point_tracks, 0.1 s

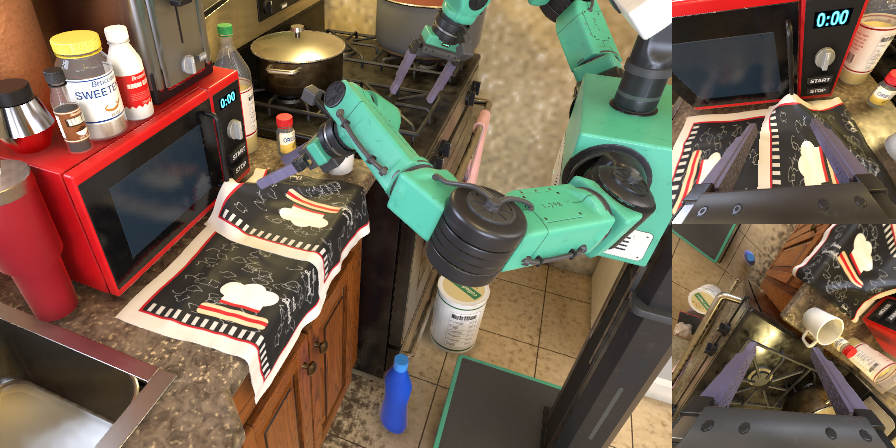R 167 -285 1056, -35 63 69, -93 -13 -35, 80. L -109 -99 897, -73 28 62, 40 -56 72, 80. Camera 622, 0 -78 -62
0: (440.2, 41.9, 0.973)
1: (432.3, 96.3, 1.074)
2: (392.0, 86.0, 1.039)
10: (322.5, 144.4, 0.823)
11: (288.3, 156.4, 0.933)
12: (261.8, 182.8, 0.861)

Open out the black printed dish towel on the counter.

0: (442.4, 42.5, 0.984)
1: (429.3, 98.8, 1.078)
2: (390.1, 78.1, 1.053)
10: (318.0, 145.9, 0.838)
11: (284.4, 156.6, 0.948)
12: (257.9, 182.7, 0.876)
